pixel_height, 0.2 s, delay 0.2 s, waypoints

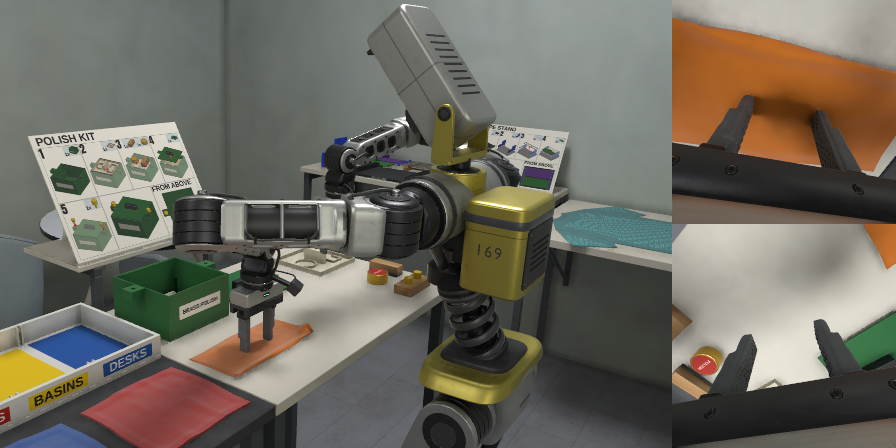R 21 462 1435, 0 100 0, -86 0 -51, 60. L -139 596 1205, -1 100 0, -56 0 -83, 60. Base. Camera 610, 1 27 96, 100 -4 0

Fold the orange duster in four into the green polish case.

R335246149500501500500 L256340010500500499492 B500500500
